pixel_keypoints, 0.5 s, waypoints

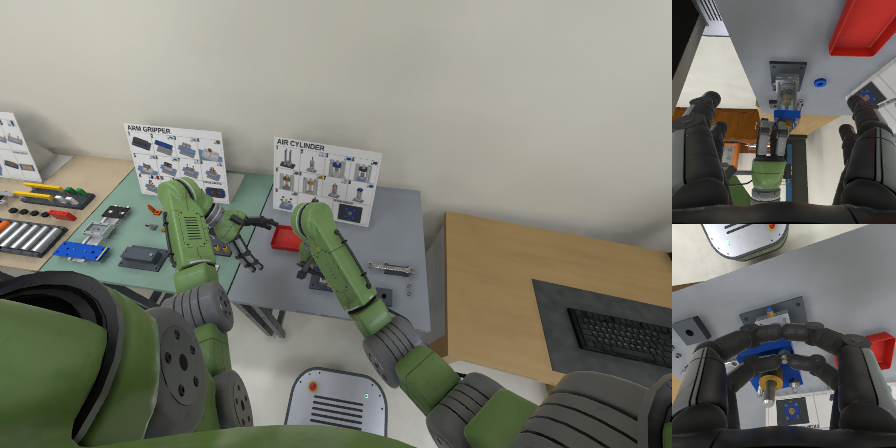R -52 139 743, 0 58 81, -92 -32 22, 0, tips 18 -7 129, 18 5 129, -18 12 131, -18 -12 131. L -217 63 734, 64 53 56, 15 -80 58, 126, tips 18 74 147, 18 -74 147, -18 -74 147, -18 74 147. Base. Camera 833, 0 -59 -81

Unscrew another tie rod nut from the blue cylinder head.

R480537501487570498477564503t500491501i500511501m500504499r500496499 L392498500 B500500500
